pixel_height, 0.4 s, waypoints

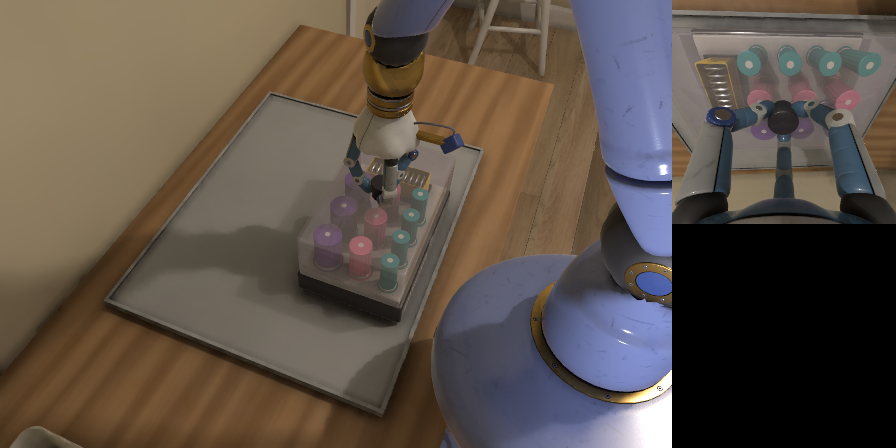R 61 627 586, -2 100 -4, -79 -4 -61, 21, tips 0 -20 145, 15 9 146, -15 9 145. Base. Camera 780, -1 77 64, 100 1 0

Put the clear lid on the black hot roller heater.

R381189148500500500502t500499500i501500500m499500500 B500500500
